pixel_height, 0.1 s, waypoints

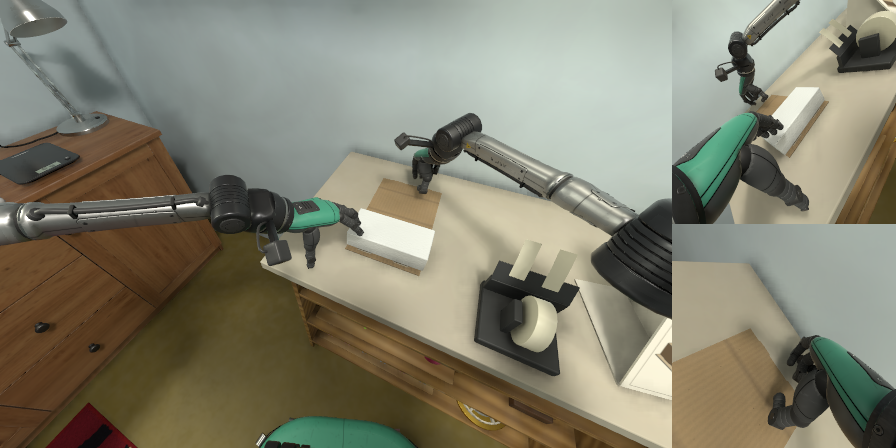R 221 438 538, 0 100 -8, 2 8 100, 27, tips 16 17 107, 16 76 108, 6 43 74, -10 40 66, -21 39 59. L -8 392 294, 24 97 4, -81 22 -54, 96, tips 15 12 123, 21 -106 124, 4 -106 125, -12 -107 121, -28 -105 102. Base. Camera 455, -1 74 67, 100 1 0

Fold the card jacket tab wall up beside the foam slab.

R416184018500500500499t499500500i500500500m500500500r500500500l500500500 L331246063500503499499t500500500i500500500m500501500l500500500 B500500500
